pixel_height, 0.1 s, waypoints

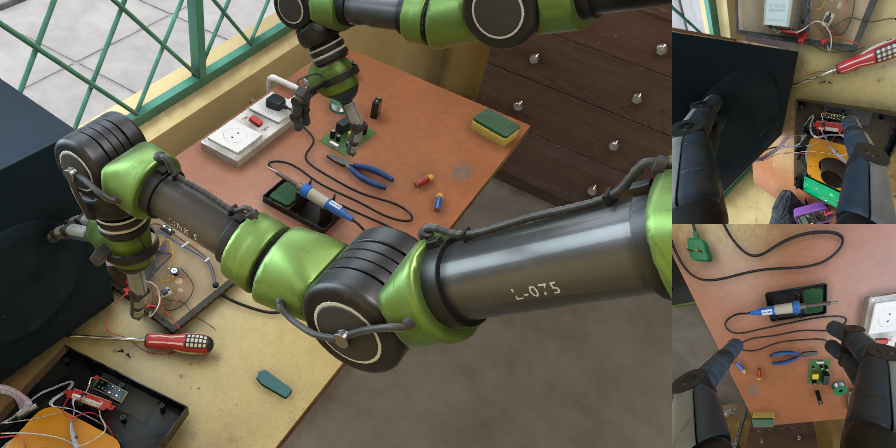R 52 716 949, -1 100 0, -80 -1 59, 92, tips 0 -55 145, 12 54 147, -12 54 147. L -252 708 597, -43 86 27, 72 51 -47, 126, tips 0 75 145, 12 -74 147, -12 -74 147. Camera 917, 7 70 71, 100 -10 0

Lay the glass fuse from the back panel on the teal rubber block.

R319136199499514504471t500516500i500484500m500484500 L095273210504499507500
